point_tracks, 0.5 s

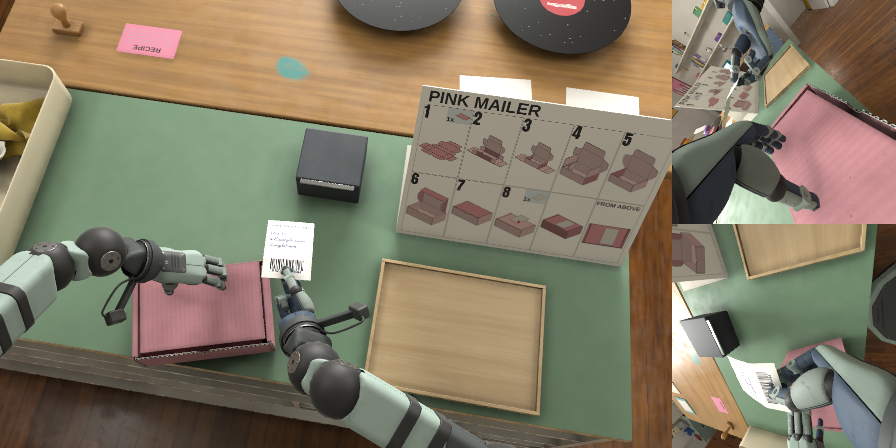R -75 79 970, -35 -84 42, 2 44 90, 0, tips 12 32 104, 20 42 105, 6 41 105, -8 36 48. L -235 105 1044, 0 38 92, -99 13 -6, 73, tips 13 4 105, 17 -83 105, 4 -81 106, -10 -83 102. Base. Camera 1100, 1 -38 -92
0: (312.6, 345.2, 0.920)
1: (286.4, 271.7, 0.961)
2: (287.5, 276.5, 0.979)
3: (0.012, 0.032, 0.104)
4: (0.020, 0.042, 0.105)
5: (0.006, 0.041, 0.105)
6: (-0.008, 0.036, 0.048)
10: (177.9, 262.7, 0.933)
11: (166.3, 289.9, 1.041)
12: (222.4, 282.2, 1.047)
13: (0.013, 0.004, 0.105)
14: (0.017, -0.083, 0.105)
15: (0.004, -0.081, 0.106)
16: (-0.010, -0.083, 0.102)
base: (0.000, 0.000, 0.000)

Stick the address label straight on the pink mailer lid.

0: (312.6, 345.1, 0.920)
1: (286.4, 271.7, 0.962)
2: (287.5, 276.4, 0.979)
3: (0.012, 0.040, 0.101)
4: (0.019, 0.040, 0.104)
5: (0.005, 0.038, 0.104)
10: (177.0, 261.7, 0.928)
11: (165.0, 289.3, 1.036)
12: (222.1, 281.5, 1.041)
13: (0.013, 0.003, 0.105)
14: (0.018, -0.083, 0.105)
15: (0.003, -0.083, 0.105)
16: (-0.010, -0.084, 0.102)
